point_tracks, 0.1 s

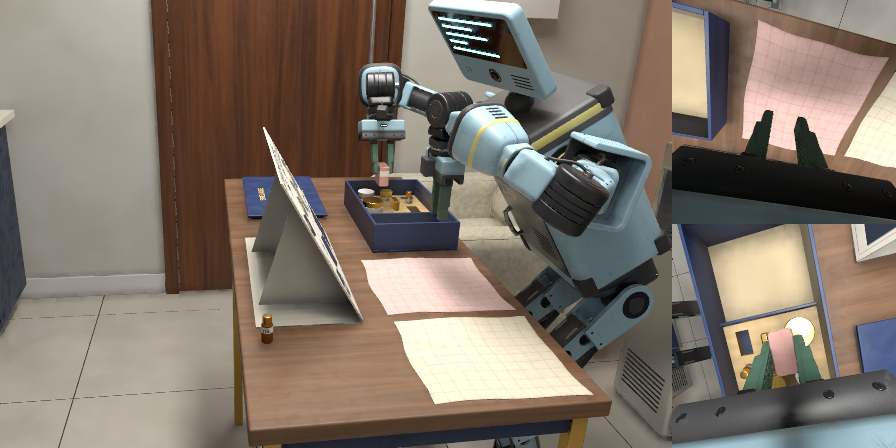R 117 -138 1679, 3 100 2, -98 3 -19, 25. L 213 -27 1371, -4 94 35, 17 35 -92, 28. Base. Camera 589, 4 -94 -35
0: (380.3, 120.3, 1.677)
1: (390.0, 168.0, 1.683)
2: (372.9, 168.3, 1.675)
10: (444.3, 153.0, 1.329)
11: (442.2, 213.8, 1.349)
12: (434.9, 206.0, 1.393)
base: (0.000, 0.000, 0.000)

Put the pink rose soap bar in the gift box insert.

0: (391.5, 120.8, 1.679)
1: (396.5, 168.5, 1.683)
2: (388.8, 168.6, 1.679)
10: (444.6, 152.9, 1.329)
11: (442.5, 213.7, 1.349)
12: (435.1, 205.9, 1.393)
